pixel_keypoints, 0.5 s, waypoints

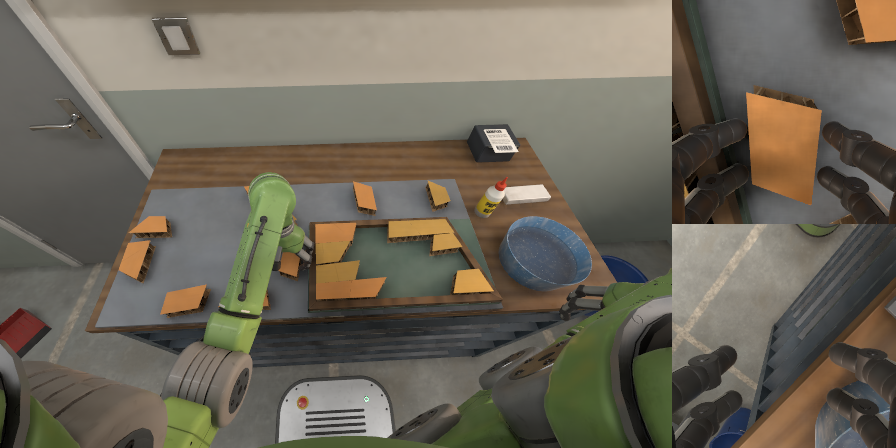R 518 204 574, 0 56 83, -69 -60 40, 64, tips 18 -40 147, 18 40 147, -18 40 147, -18 -40 146. L -118 89 728, 0 55 83, -99 -10 6, 52, tips 18 34 146, 18 -34 147, -18 -34 147, -18 34 147. Base. Head -3 56. Camera 700, 0 -56 -83

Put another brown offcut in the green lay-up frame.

R805620500776673498730625502t500500500i500500500m500500500r500500499 L446514501445549500463551502t500487499i500518496m500519496r500483497 B500500500
